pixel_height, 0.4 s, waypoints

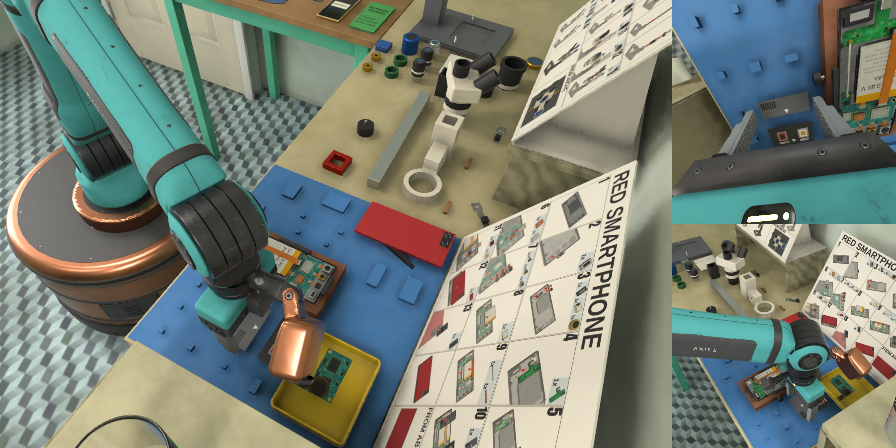R -116 608 286, 0 100 0, 46 0 89, 78. Camera 639, 2 80 61, 100 -2 0

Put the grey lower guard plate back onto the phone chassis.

R248322019
